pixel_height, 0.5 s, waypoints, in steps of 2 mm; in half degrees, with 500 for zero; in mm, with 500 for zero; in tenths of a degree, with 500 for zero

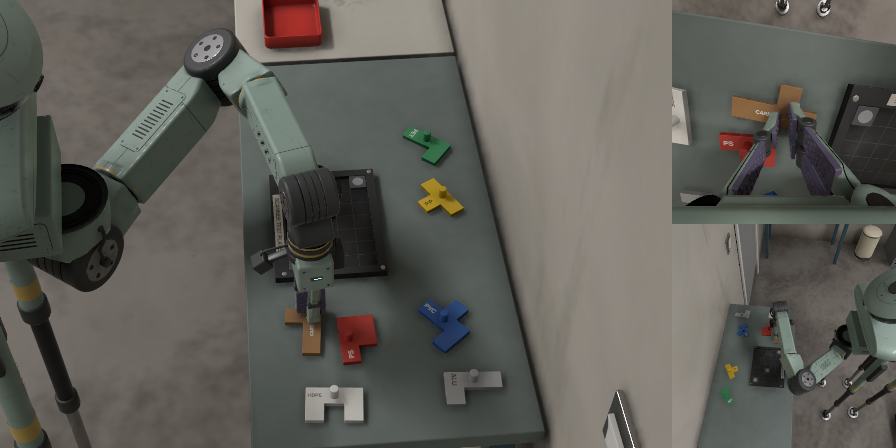R -36 1334 1008, 0 100 0, -21 0 98, 11. Base. Camera 2262, 0 75 66, 100 0 0

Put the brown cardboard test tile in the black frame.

R311282484500475500496 B500500500
